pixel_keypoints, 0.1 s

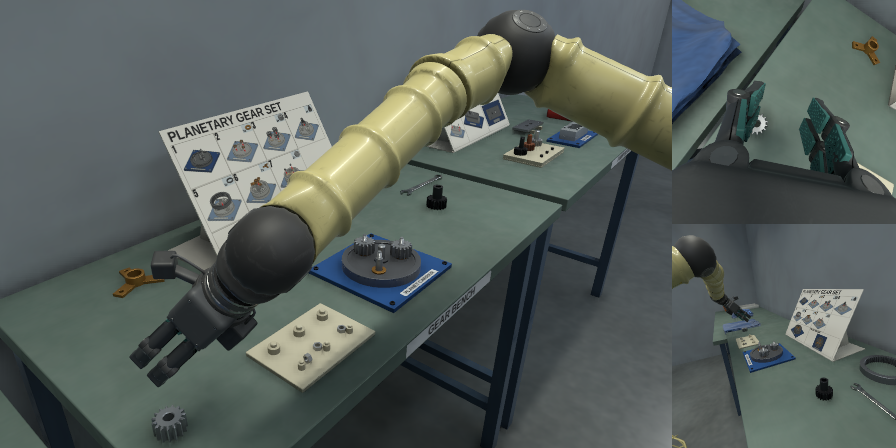R -204 153 645, -61 55 58, 41 -41 82, 58. Base. Camera 530, 0 -90 -44

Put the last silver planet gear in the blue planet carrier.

R366656479298751479342690482 B500500500
